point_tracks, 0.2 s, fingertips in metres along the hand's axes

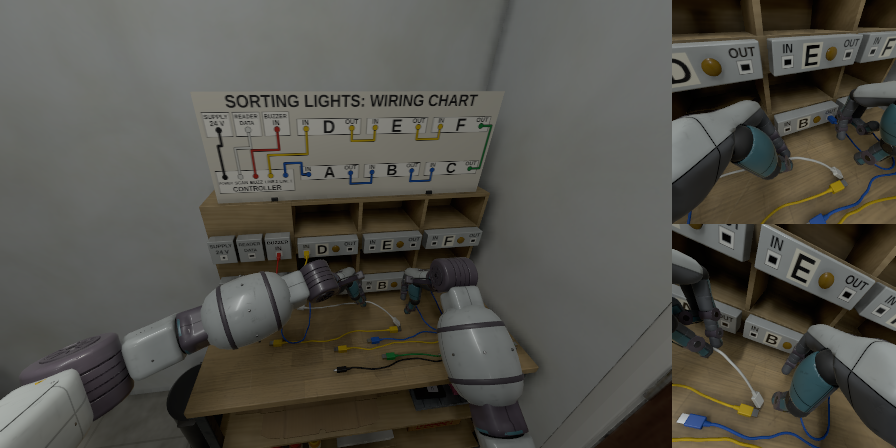R 229 255 804, -16 86 48, 2 -48 88, 20, tips 22 30 153, 23 86 155, 8 54 93. L 83 245 800, 49 76 42, 1 48 -88, 0, tips 22 -47 154, 25 -68 156, 9 -56 78. Base. Head 0 29. Camera 695, 0 -88 -48
0: (416.9, 272.8, 0.747)
1: (406.6, 305.7, 0.786)
2: (403.8, 296.4, 0.822)
3 thumb: (0.022, 0.030, 0.153)
4 index: (0.023, 0.086, 0.155)
5 middle: (0.008, 0.054, 0.093)
10: (342.7, 273.5, 0.749)
11: (360.8, 300.6, 0.791)
12: (360.1, 296.0, 0.809)
13 thumb: (0.022, -0.047, 0.154)
14 index: (0.025, -0.068, 0.156)
15 middle: (0.009, -0.056, 0.078)
base: (0.000, 0.000, 0.000)
head: (-0.001, 0.501)

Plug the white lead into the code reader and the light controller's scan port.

0: (418.6, 272.5, 0.750)
1: (406.0, 305.0, 0.789)
2: (403.2, 295.7, 0.824)
10: (342.4, 270.8, 0.747)
11: (360.5, 298.1, 0.789)
12: (359.9, 293.6, 0.806)
13 thumb: (0.022, -0.063, 0.149)
14 index: (0.028, -0.051, 0.150)
